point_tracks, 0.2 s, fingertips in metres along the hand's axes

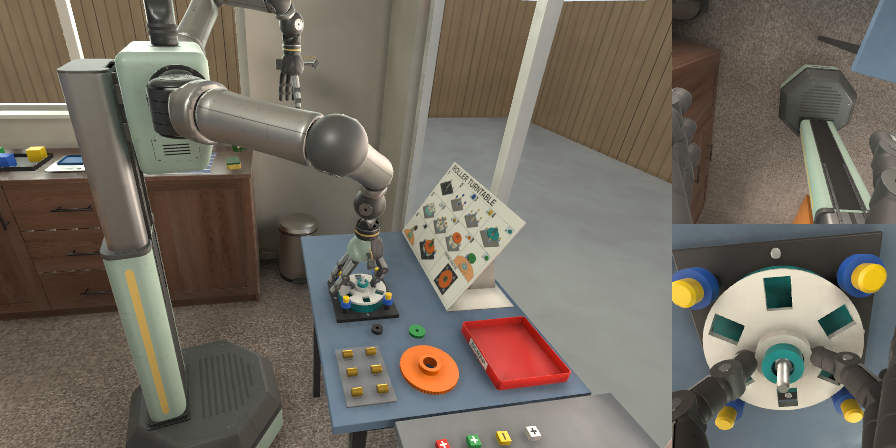R 71 157 1038, -4 88 48, -99 4 -16, 38, tips 0 -29 145, 23 86 142, 0 27 146, -23 82 144. L -148 -421 1329, -4 87 48, 34 47 -82, 126, tips 0 76 145, 23 -74 147, 0 -74 147, -23 -74 147. Base. Camera 696, 4 -87 -48
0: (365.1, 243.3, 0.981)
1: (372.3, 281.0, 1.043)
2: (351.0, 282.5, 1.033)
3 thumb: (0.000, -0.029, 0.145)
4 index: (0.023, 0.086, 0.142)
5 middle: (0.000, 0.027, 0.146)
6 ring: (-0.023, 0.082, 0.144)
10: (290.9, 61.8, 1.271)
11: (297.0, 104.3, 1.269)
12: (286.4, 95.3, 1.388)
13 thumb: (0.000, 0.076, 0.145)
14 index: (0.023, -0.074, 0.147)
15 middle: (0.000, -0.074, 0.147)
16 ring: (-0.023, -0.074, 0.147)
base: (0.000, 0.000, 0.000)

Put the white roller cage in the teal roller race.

0: (364.8, 245.0, 0.983)
1: (369.4, 282.7, 1.044)
2: (353.4, 283.9, 1.036)
3 thumb: (0.000, -0.016, 0.142)
4 index: (0.023, 0.089, 0.140)
5 middle: (0.000, 0.008, 0.141)
6 ring: (-0.023, 0.081, 0.144)
10: (290.9, 61.8, 1.271)
11: (297.0, 104.3, 1.269)
12: (286.5, 95.4, 1.388)
